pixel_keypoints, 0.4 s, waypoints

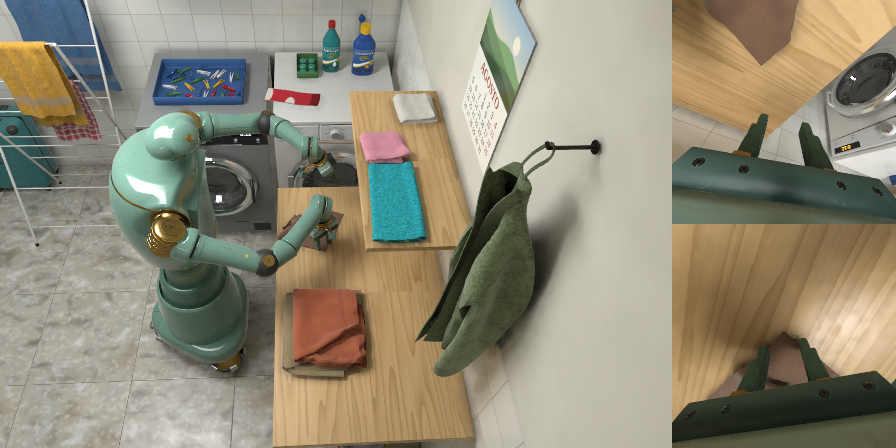R -47 76 1923, 3 67 74, -77 49 -41, 42. L -6 -181 1947, 42 43 80, -37 -72 58, 44. Base. Camera 2450, 3 -60 -80

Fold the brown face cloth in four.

R485498501493523502480535502 L484404500 B500500500
